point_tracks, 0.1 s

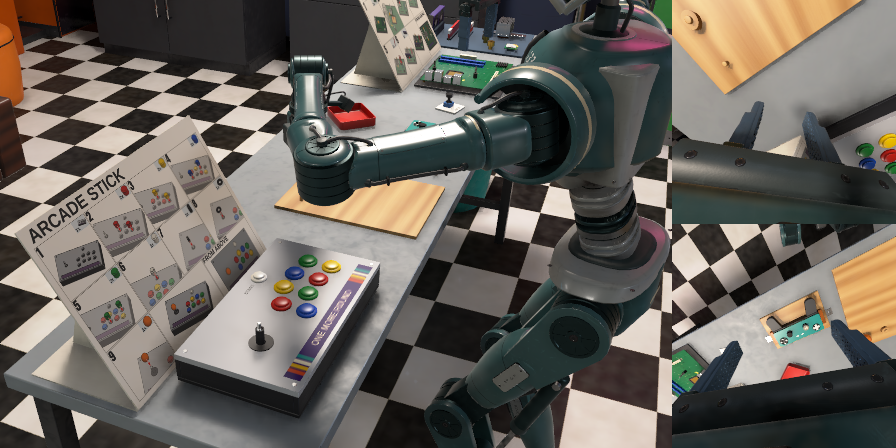R 303 -401 1571, -1 85 53, -59 42 -69, 110. L -51 -89 1395, -1 85 52, 38 49 -78, 49. Base. Camera 1629, 1 -85 -53
0: (482.1, -20.2, 1.508)
1: (488.7, 29.8, 1.616)
2: (461.4, 44.6, 1.526)
10: (307.5, 118.5, 1.332)
11: (314.7, 184.7, 1.368)
12: (301.8, 168.8, 1.422)
base: (0.000, 0.000, 0.000)

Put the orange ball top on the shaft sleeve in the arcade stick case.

0: (482.1, -20.1, 1.508)
1: (488.7, 29.8, 1.616)
2: (461.4, 44.6, 1.526)
10: (313.2, 106.2, 1.381)
11: (320.7, 170.2, 1.418)
12: (306.7, 155.7, 1.471)
